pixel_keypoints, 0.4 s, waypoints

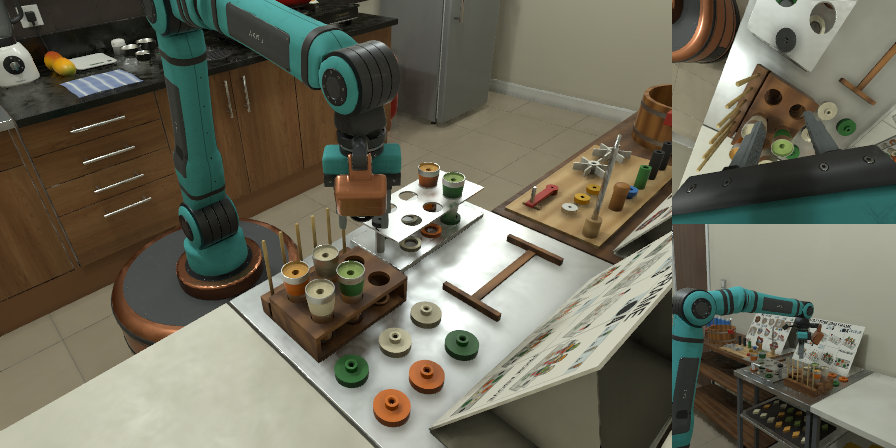R 44 -7 748, 6 82 57, 100 -1 -9, 55. Camera 570, -5 -82 -56

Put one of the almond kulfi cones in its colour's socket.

R482413483462516484512515483
